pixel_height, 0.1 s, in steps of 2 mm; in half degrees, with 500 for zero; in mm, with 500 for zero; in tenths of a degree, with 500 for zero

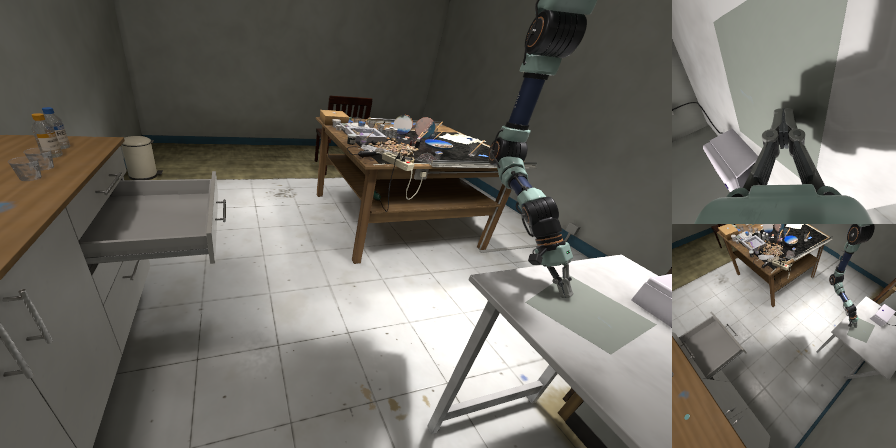R 698 528 642, 36 77 -53, -43 64 63, 0. Base. Camera 1368, 5 51 86, 99 -11 0

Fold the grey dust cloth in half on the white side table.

R565291420500500500501 B500500500
